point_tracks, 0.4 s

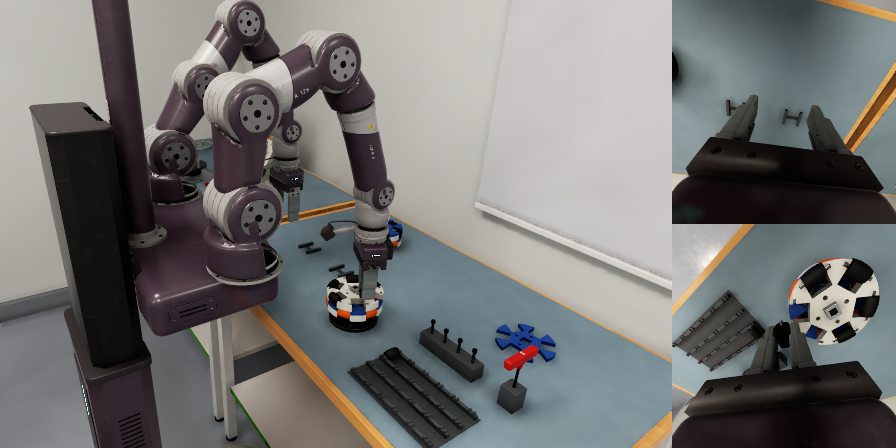R 66 141 1027, -4 92 40, -17 -40 90, 20. L -136 -33 1301, -5 91 41, -57 -36 74, 70. Base. Camera 669, 4 -91 -41
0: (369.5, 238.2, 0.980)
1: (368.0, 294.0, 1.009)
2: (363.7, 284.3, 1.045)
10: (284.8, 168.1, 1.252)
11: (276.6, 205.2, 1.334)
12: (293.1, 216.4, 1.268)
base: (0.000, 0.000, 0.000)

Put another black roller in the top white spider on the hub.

0: (361.6, 243.1, 1.002)
1: (358.5, 294.8, 1.042)
2: (357.2, 289.8, 1.060)
